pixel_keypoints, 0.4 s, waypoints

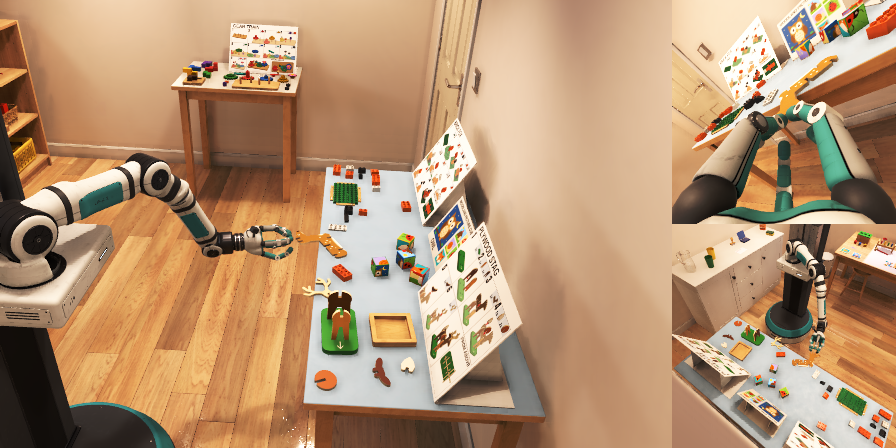R -162 47 1883, 97 -8 22, -5 85 52, 39, tips 0 -6 146, 17 -6 147, 23 31 146, -22 31 146, -17 -5 146. Base. Camera 1048, 5 -85 -52

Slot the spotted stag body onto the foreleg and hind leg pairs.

R439523509475505508474531510t500500499i500500500m500500500r500500500l500500501 B500500500
